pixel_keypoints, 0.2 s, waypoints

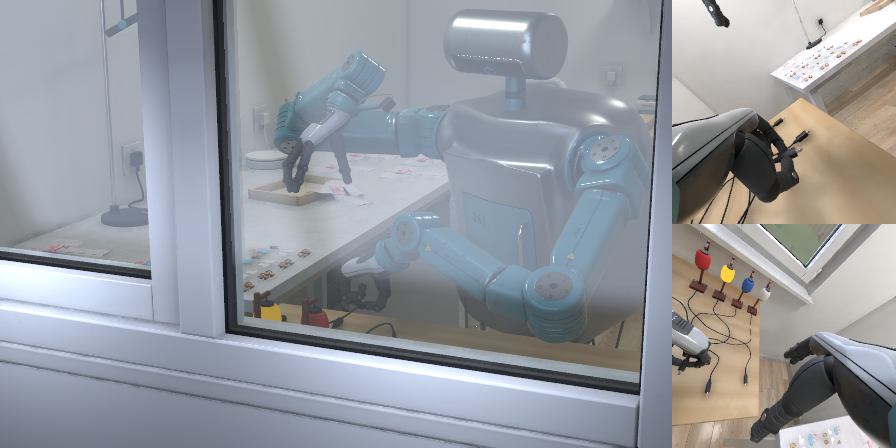R -28 -78 2096, 1 97 25, -84 14 -52, 96, tips 15 -12 123, 21 106 124, 4 106 125. L 46 155 2021, -3 89 46, 88 24 -40, 1, tips 18 -34 106, 19 -56 108, 7 -45 66. Camera 703, -1 -97 -25

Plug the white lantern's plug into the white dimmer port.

R483341500 L534532493530624491522619491t500497499i501504498m500500500
